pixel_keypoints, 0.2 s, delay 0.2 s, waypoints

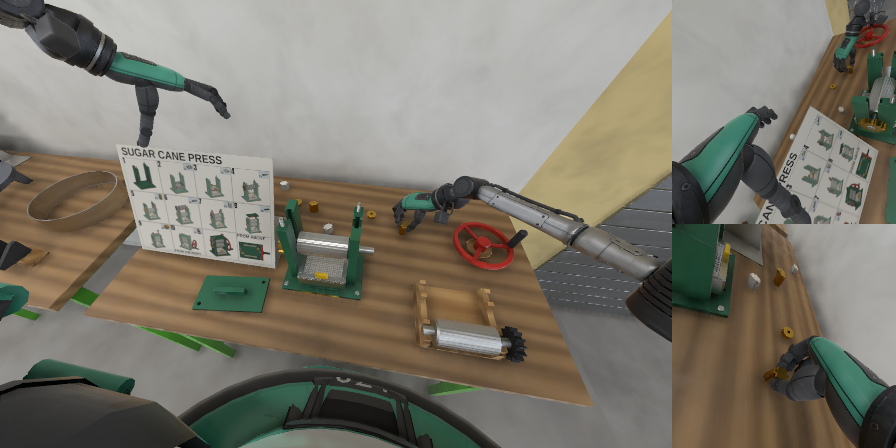R 218 3 690, 1 64 77, -77 -48 42, 18, tips 21 37 126, 23 65 125, 4 75 125, -13 76 122, -28 78 109. L -290 -183 443, 1 64 77, -72 54 -44, 96, tips 15 32 111, 21 -125 111, 4 -126 112, -13 -126 109, -29 -120 89. Base. Head 10 48. Camera 572, -1 -64 -77

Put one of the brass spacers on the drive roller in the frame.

R580453488574500493566494487t501495500i498487496m500500500r500501500 L315252500323378500381346500t500500500m500500500r500500501l500499498 B500500500
